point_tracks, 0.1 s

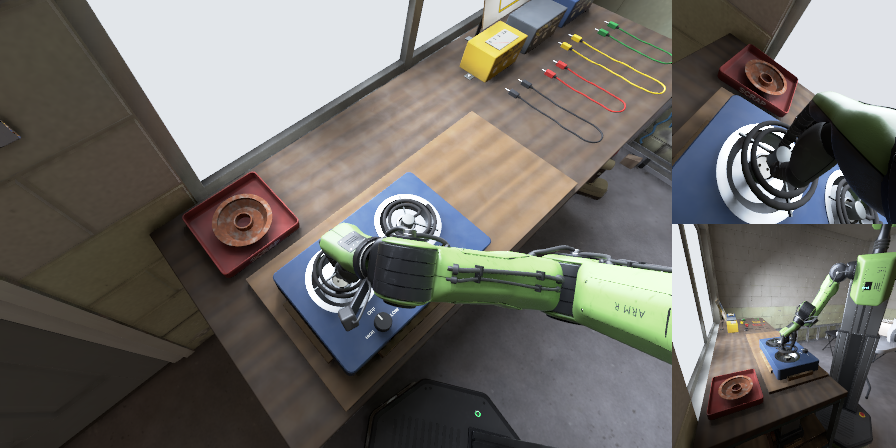R 9 79 601, 3 46 89, -61 -70 38, 9, tips 16 31 124, 16 64 125, 7 45 63, -10 43 56. Base. Camera 696, -2 -47 -88
0: (339.0, 239.2, 0.494)
1: (345.0, 273.9, 0.595)
2: (335.1, 261.8, 0.606)
3: (0.016, 0.031, 0.124)
4: (0.016, 0.064, 0.125)
5: (0.007, 0.045, 0.063)
6: (-0.010, 0.043, 0.056)
base: (0.000, 0.000, 0.000)

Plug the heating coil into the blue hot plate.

0: (338.6, 242.3, 0.501)
1: (343.2, 274.1, 0.604)
2: (336.1, 265.9, 0.611)
3: (0.019, 0.057, 0.114)
4: (0.020, 0.038, 0.114)
5: (0.006, 0.045, 0.063)
6: (-0.010, 0.042, 0.056)
